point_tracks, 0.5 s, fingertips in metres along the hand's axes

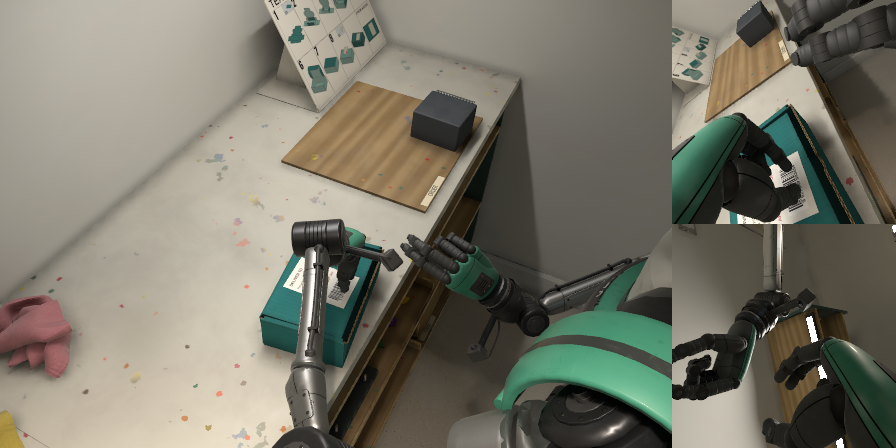R 130 37 1008, -74 -56 37, -35 -15 -92, 39, tips 15 20 124, 24 74 125, 7 74 125, -10 40 66, -22 39 59. L 20 94 1056, -3 72 70, -33 65 -68, 6, tips 15 -32 125, 16 -62 126, 6 -44 73, -10 -40 64, -21 -39 58. Base. Camera 906, 2 -72 -70
0: (475.4, 290.6, 0.963)
1: (418.9, 248.0, 1.035)
2: (410.4, 243.9, 0.980)
3 thumb: (0.015, 0.020, 0.124)
4 index: (0.024, 0.074, 0.125)
5 middle: (0.007, 0.074, 0.125)
6 ring: (-0.010, 0.040, 0.066)
7 little: (-0.022, 0.039, 0.059)
10: (349.7, 228.3, 0.972)
11: (344.3, 283.8, 1.047)
12: (349.1, 273.0, 1.064)
13 thumb: (0.015, -0.032, 0.125)
14 index: (0.016, -0.062, 0.126)
15 middle: (0.006, -0.044, 0.073)
16 ring: (-0.010, -0.040, 0.064)
17 little: (-0.021, -0.039, 0.058)
base: (0.000, 0.000, 0.000)

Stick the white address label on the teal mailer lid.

0: (483.8, 281.5, 0.964)
1: (428.8, 240.7, 1.050)
2: (416.6, 233.7, 0.968)
3 thumb: (0.015, 0.004, 0.124)
4 index: (0.024, 0.089, 0.125)
5 middle: (0.007, 0.089, 0.125)
7 little: (-0.021, 0.039, 0.059)
10: (335.3, 234.9, 0.868)
11: (325.9, 306.3, 0.928)
12: (340.4, 274.3, 0.975)
13 thumb: (0.015, -0.004, 0.125)
14 index: (0.015, -0.090, 0.126)
15 middle: (0.006, -0.044, 0.075)
16 ring: (-0.010, -0.040, 0.066)
17 little: (-0.021, -0.039, 0.059)
